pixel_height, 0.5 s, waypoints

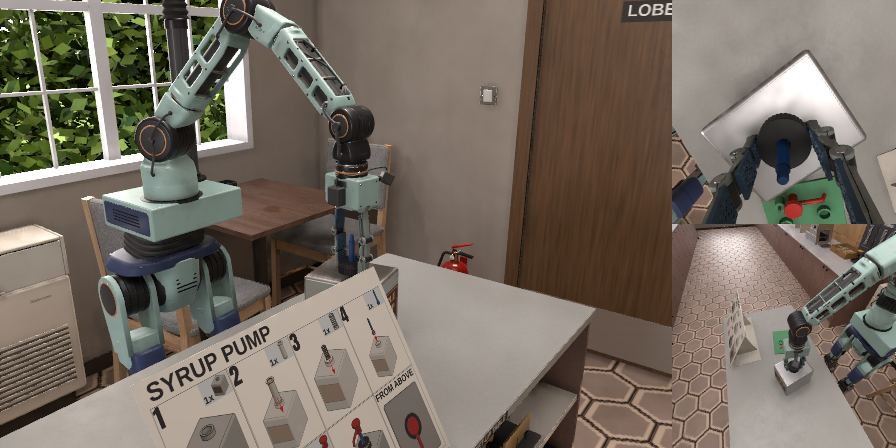R 28 425 1083, 0 100 0, 66 0 -75, 55. Camera 598, 0 30 95, 100 1 0

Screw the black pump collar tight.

R351260173500504500513
